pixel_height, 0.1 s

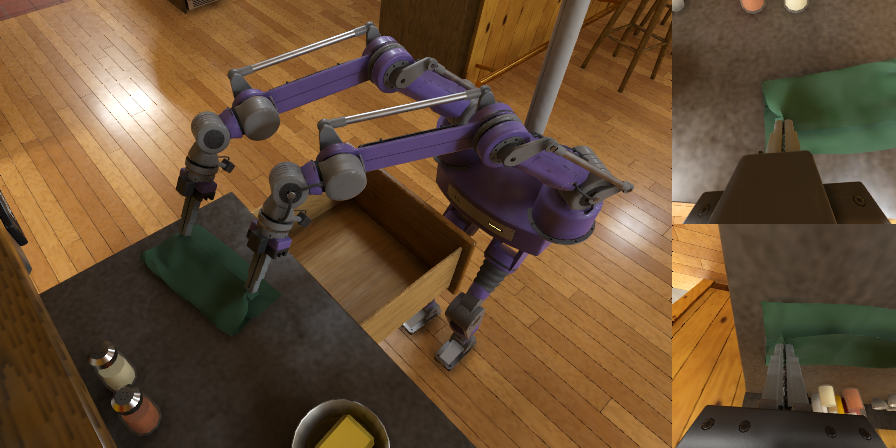R -331 840 683, -34 86 -37, 74 0 -68, 2. L -164 840 535, -35 86 -37, -73 0 68, 2. Camera 1149, 1 77 64, 100 -1 0

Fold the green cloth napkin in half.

R193228291501500499501 L259283293500500499499
